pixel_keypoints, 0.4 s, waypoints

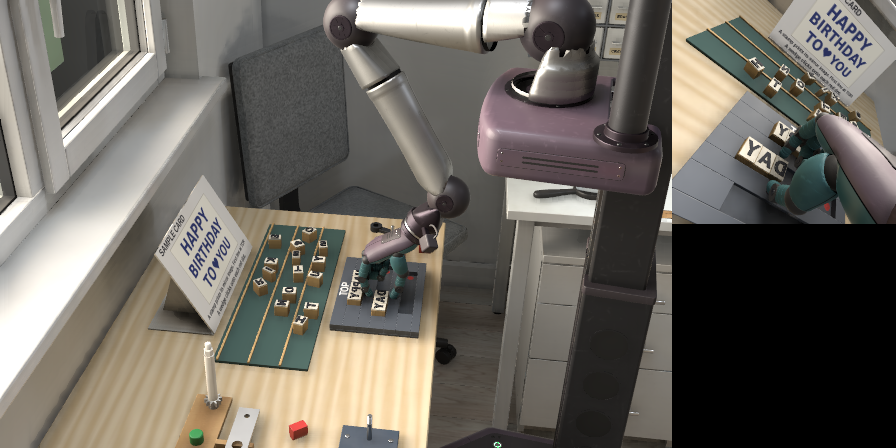R 87 129 1658, 0 86 51, -99 -7 13, 18, tips 15 24 124, 16 70 125, 6 43 74, -10 40 66, -22 40 59. Base. Camera 986, 0 -86 -51

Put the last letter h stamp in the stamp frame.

R543499489552582490532580490t500500500i500499500m500500499r500500500l500500500 B500500500
